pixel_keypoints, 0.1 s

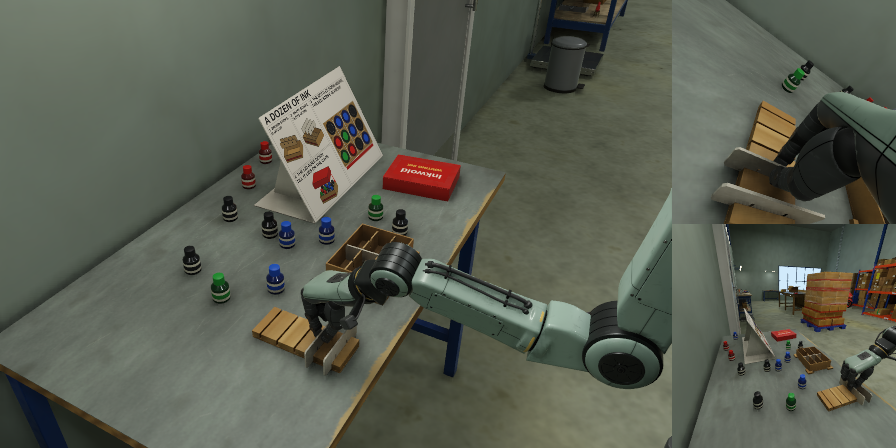R -26 207 1117, -7 79 61, -75 -45 49, 0, tips 20 47 149, 23 63 150, 8 52 87, -14 49 77. Base. Camera 842, -1 -83 -56

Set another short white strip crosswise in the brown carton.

R489591500t502515495i502485493m500500496r500500497 B500500500
